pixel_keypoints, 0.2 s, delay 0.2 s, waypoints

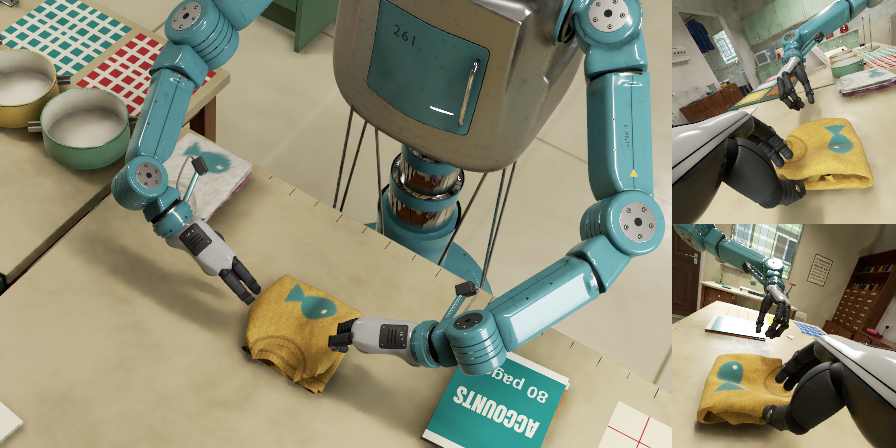R -141 89 1595, 43 55 71, 51 50 -70, 31, tips 15 24 124, 21 70 125, 4 70 125. L 36 177 1540, -27 27 93, 96 18 23, 31, tips 15 -24 125, 21 -70 125, 4 -70 125. Base. Camera 2166, 9 -63 -77

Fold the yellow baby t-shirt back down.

R353535502399571500407607498t500501500i500499500m500500500 L547684492538686496508690495t500500500i500500500m500501500 B500499500
